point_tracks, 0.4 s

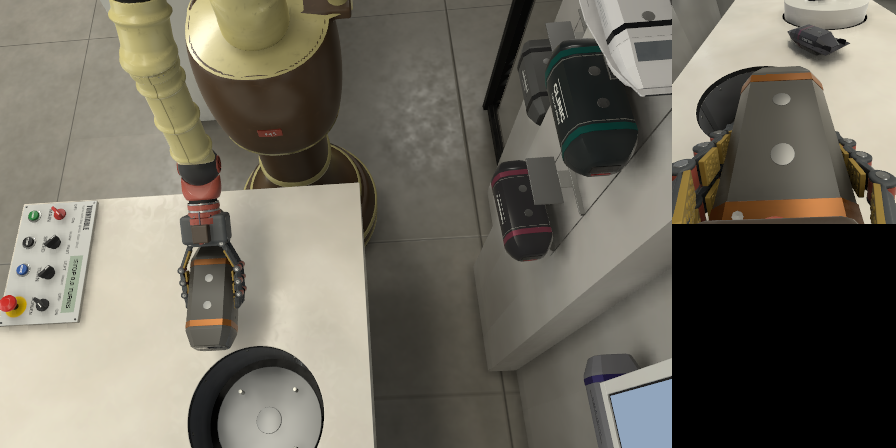R -252 156 1118, 7 98 16, -100 6 6, 91. Camera 1186, -8 -40 -91
0: (206.8, 241.7, 1.099)
1: (239.5, 297.0, 1.115)
2: (186.9, 299.9, 1.121)

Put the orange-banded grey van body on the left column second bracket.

0: (206.2, 241.9, 1.096)
1: (236.6, 297.5, 1.112)
2: (188.6, 300.1, 1.118)
